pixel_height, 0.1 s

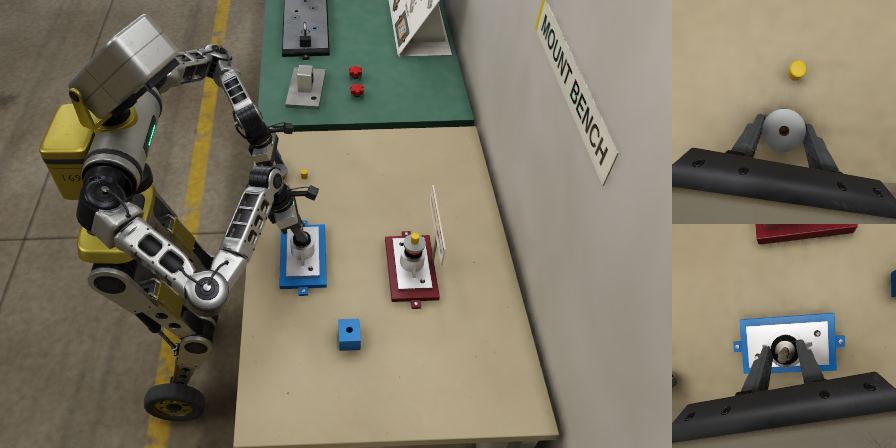R -100 1207 997, 33 94 6, 19 0 -98, 34. L -182 1300 1301, 31 95 -3, -9 0 -100, 53. Base. Camera 1319, -1 76 64, 100 1 0

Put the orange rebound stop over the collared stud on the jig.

R300228117 L277169024500500501490 B500500500
